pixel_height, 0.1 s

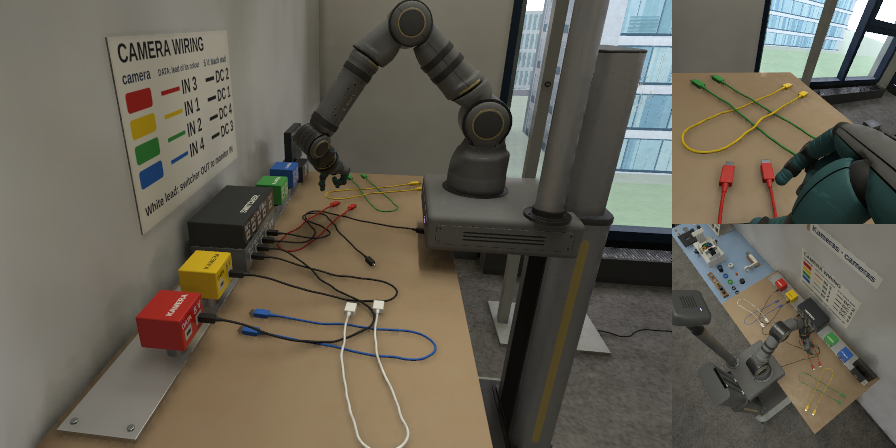R -12 403 1150, -25 86 44, 87 0 50, 20, tips 13 17 105, 13 61 105, 6 37 62. Base. Camera 495, 0 41 91, 100 -1 0

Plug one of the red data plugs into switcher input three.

R335186083500525500501t500500500i500500500m500500499 B500500500
